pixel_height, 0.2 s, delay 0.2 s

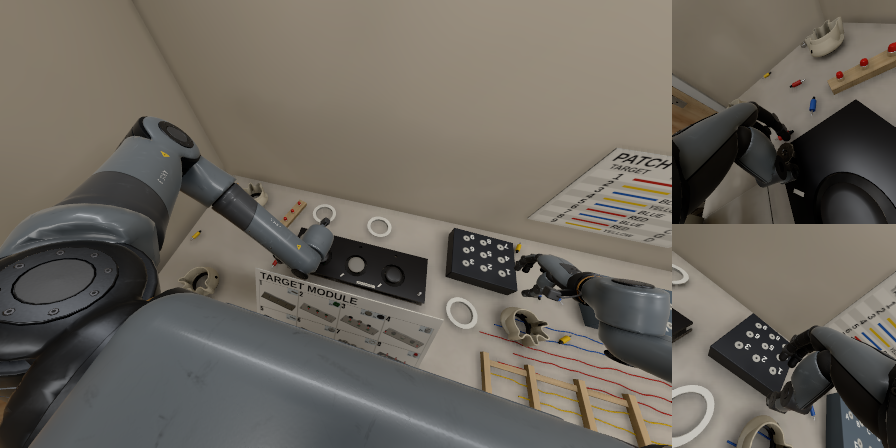R 499 579 196, -1 100 0, 27 0 96, 52, tips 17 12 124, 27 81 124, 6 81 125, -13 40 67. L -147 697 314, -1 100 1, 97 1 -25, 22, tips 17 -20 124, 26 -73 125, 6 -44 75, -13 -40 66. Base. Head 17 57. Camera 755, 0 84 54, 100 0 0

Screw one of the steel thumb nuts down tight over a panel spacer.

R524279177500500500499t500500500i500500500m500500500r500500500 L292256058500444500499t500500500i500500500m500500500r500500500
